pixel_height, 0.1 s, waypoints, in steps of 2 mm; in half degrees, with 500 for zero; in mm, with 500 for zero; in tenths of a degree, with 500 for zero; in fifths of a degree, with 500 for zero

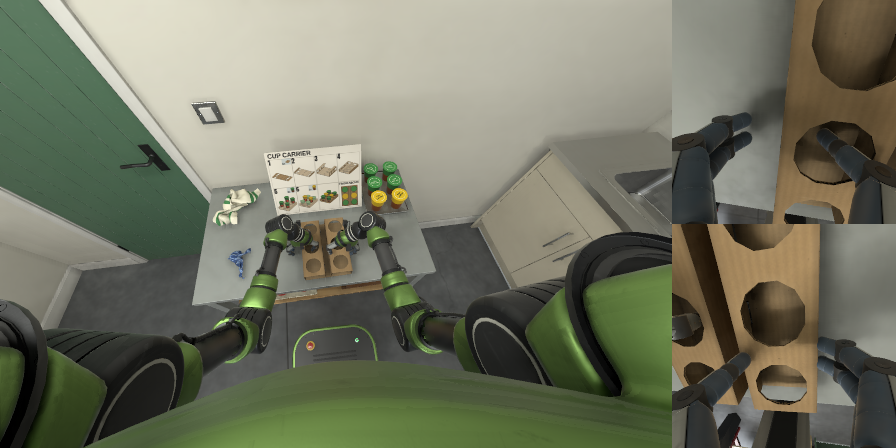R 22 883 376, -16 99 -3, 98 16 14, 70, tips 0 -45 144, 12 42 145, -12 42 145. L -147 915 395, -8 100 -1, 99 8 15, 70, tips 0 45 144, 12 -43 145, -12 -42 145. Base. Head -6 60. Camera 1716, 0 87 50, 100 0 0

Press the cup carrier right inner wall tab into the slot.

R341250417500499499485t500530494i500481497m500484498 L301251396499500504501t500500502i500500500m500500500 B500500500 E496495
